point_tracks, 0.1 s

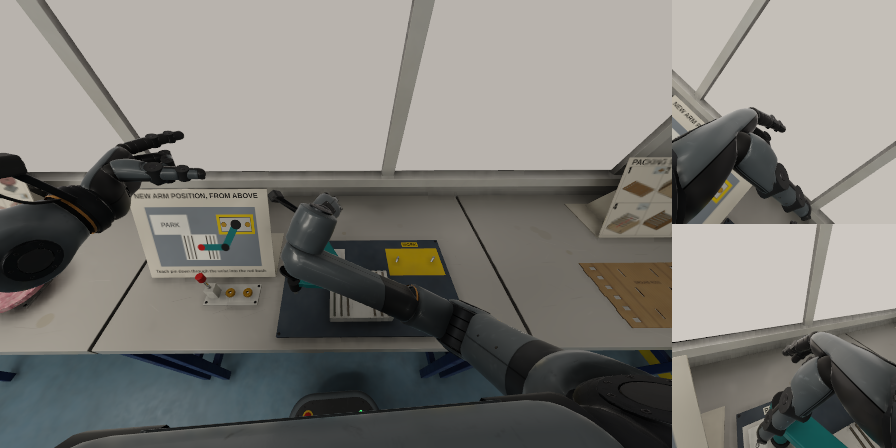R -66 -24 609, -41 26 88, 62 -62 47, 96, tips 17 -13 122, 29 106 123, 6 107 125, -18 107 121. L -252 -113 377, 78 -34 53, 61 61 -51, 71, tips 17 13 122, 29 -105 124, 6 -44 75, -13 -40 67. Base. Head -4 49. Camera 687, 0 -66 -75
0: (327.3, 198.9, 0.504)
1: (295.5, 227.8, 0.582)
2: (324.3, 202.0, 0.637)
3: (0.017, -0.013, 0.122)
4: (0.029, 0.106, 0.123)
5: (0.006, 0.107, 0.125)
6: (-0.018, 0.107, 0.121)
10: (88.1, 171.4, 0.314)
11: (192.8, 168.7, 0.353)
12: (178.3, 144.2, 0.400)
13: (0.017, 0.013, 0.122)
14: (0.029, -0.105, 0.124)
15: (0.006, -0.044, 0.075)
16: (-0.013, -0.040, 0.067)
base: (0.000, 0.000, 0.000)
head: (-0.065, 0.852)

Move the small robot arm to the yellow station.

0: (327.4, 203.9, 0.501)
1: (296.5, 230.5, 0.584)
2: (328.3, 206.6, 0.634)
4: (0.029, 0.106, 0.124)
10: (88.1, 171.2, 0.313)
11: (192.8, 168.5, 0.353)
12: (178.3, 144.0, 0.400)
14: (0.029, -0.105, 0.123)
15: (0.006, -0.044, 0.076)
head: (-0.067, 0.852)
